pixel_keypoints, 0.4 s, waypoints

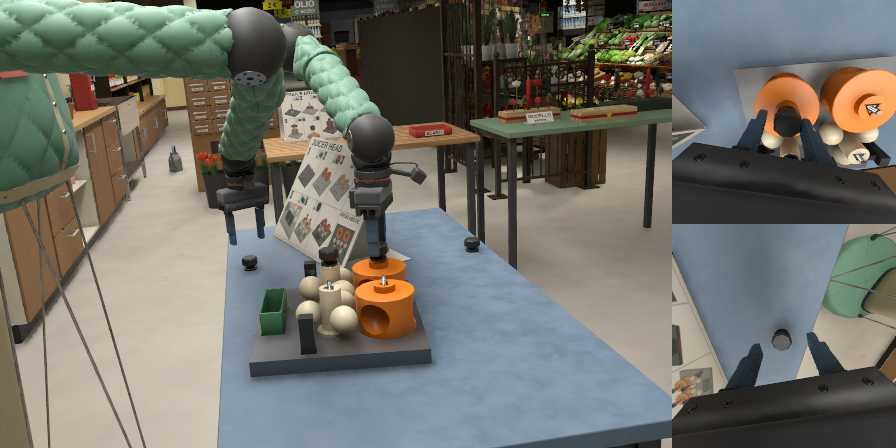R -212 30 1579, 7 96 27, -83 21 -52, 62. L 79 42 1273, 8 96 27, -29 28 -92, 46. Base. Camera 1354, -8 -96 -27

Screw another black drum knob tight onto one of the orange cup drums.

R405445514425511516396523512 L536441499550538502531526498 B500500500
